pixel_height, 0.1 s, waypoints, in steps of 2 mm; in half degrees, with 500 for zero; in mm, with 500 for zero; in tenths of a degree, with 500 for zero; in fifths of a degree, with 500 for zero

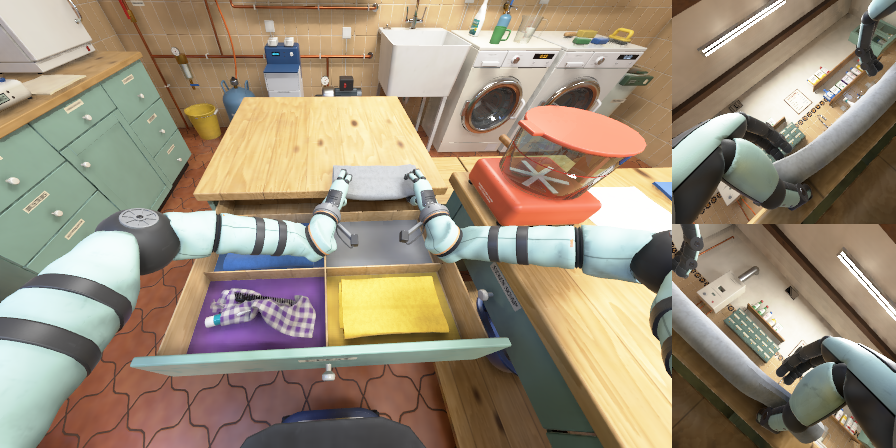R 206 410 480, -12 55 83, -7 -84 54, 38, tips 13 14 105, 18 65 105, 4 65 105. L 33 408 471, 24 54 80, -16 84 -52, 39, tips 13 -13 104, 18 -64 105, 3 -65 105. Base. Head -3 34. Camera 1242, 1 77 64, 100 -1 0

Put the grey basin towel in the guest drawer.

R407186417499500500488t500508500i500494500m500493500 L345187417500500500489t500492500i500505500m500506500 B501500500 E500501
